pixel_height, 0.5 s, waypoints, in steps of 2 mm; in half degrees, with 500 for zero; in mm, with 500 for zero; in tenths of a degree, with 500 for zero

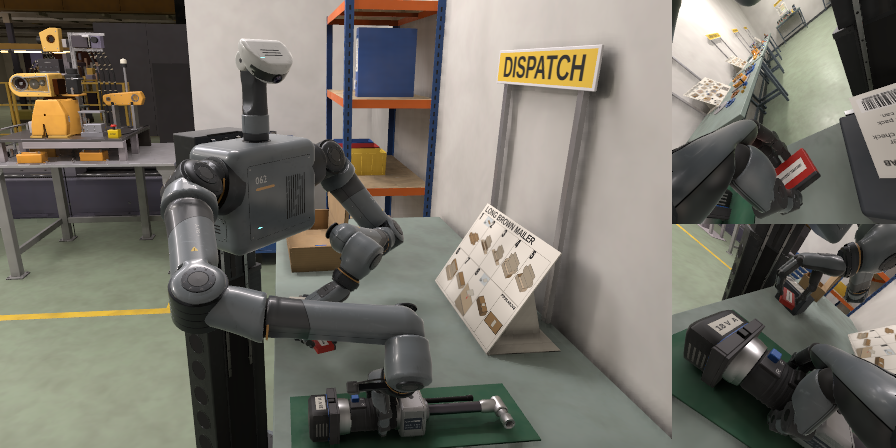R 91 643 757, 0 100 1, -11 -1 99, 43, tips 17 21 123, 27 80 124, 6 81 124, -16 90 121. L -38 594 978, -1 100 0, 92 1 39, 40, tips 17 -16 124, 26 -72 125, 6 -72 125, -15 -71 121. Base. Camera 1522, 0 31 95, 100 -1 0

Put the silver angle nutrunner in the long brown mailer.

R379408450500500500485t502530491i499481497m500488498r500494500 L316333464500500500486t501482497i499511498m500505499r500502500 B500500500
